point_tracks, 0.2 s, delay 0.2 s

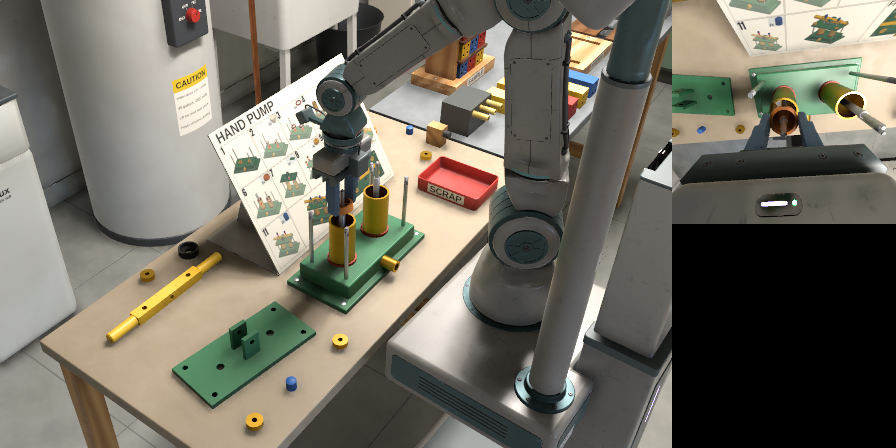R 11 -40 1335, 0 79 62, 60 -49 63, 39. Base. Camera 965, 0 -79 -61
0: (341.5, 143.8, 1.261)
1: (331.0, 208.8, 1.316)
2: (350.5, 193.2, 1.353)
base: (0.000, 0.000, 0.000)

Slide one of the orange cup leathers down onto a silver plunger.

0: (341.8, 152.4, 1.271)
1: (331.6, 216.3, 1.327)
2: (350.4, 201.0, 1.363)
